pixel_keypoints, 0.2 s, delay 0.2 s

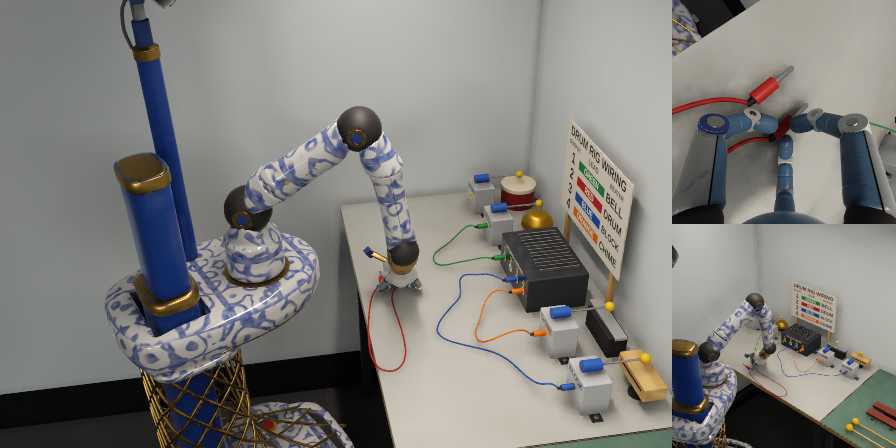R 165 150 1976, 4 35 94, 85 -50 15, 16, tips 0 -16 132, 14 8 132, -13 9 132. Base. Camera 1188, -6 -85 -53

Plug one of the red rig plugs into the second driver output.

R563565501558587502565581501t500505498i493497496m506495497 B500500500
